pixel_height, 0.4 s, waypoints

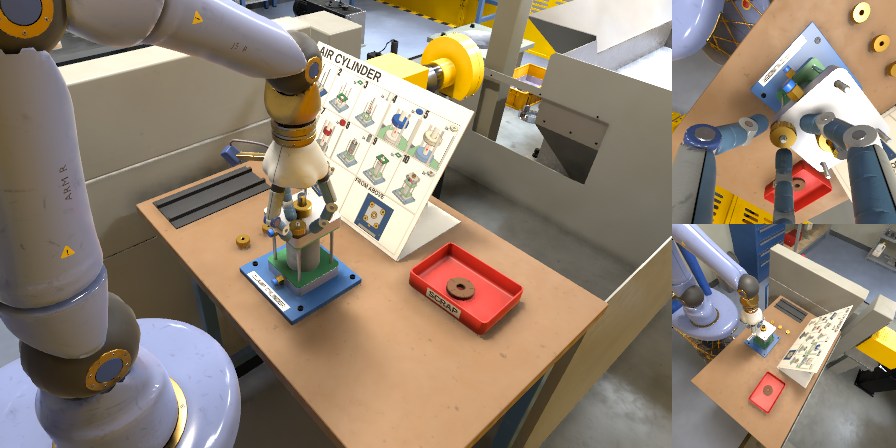R -47 483 587, 0 100 0, 57 0 82, 36, tips 0 -26 147, 22 13 147, -22 13 147. Base. Camera 646, 2 64 77, 100 -3 0

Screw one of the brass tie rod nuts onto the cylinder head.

R296222163500499500489t500505500i495497500m504498500
